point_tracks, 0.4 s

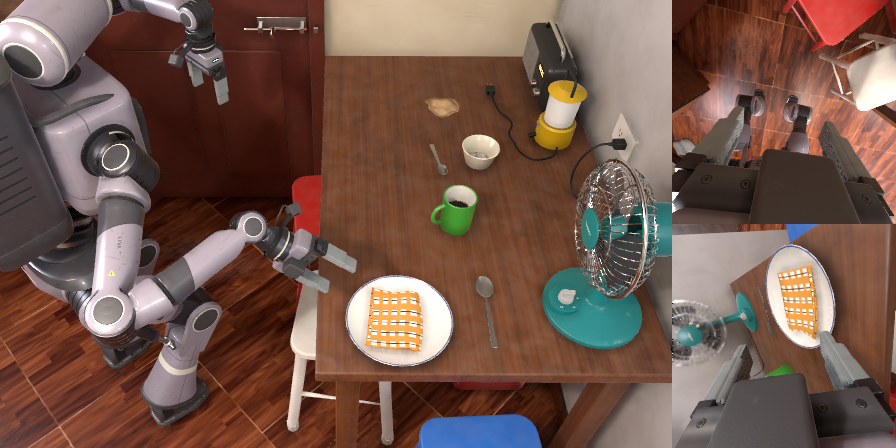R 1 103 1277, 81 46 36, -58 49 65, 85. L -318 -340 1595, 0 67 74, 70 53 -47, 94. Camera 1166, 0 -67 -75
0: (285.8, 247.2, 1.233)
1: (350.7, 262.3, 1.243)
2: (320.9, 285.0, 1.311)
10: (201.5, 46.6, 1.505)
11: (222.9, 98.1, 1.568)
12: (195.4, 78.7, 1.622)

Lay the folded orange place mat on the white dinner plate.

done
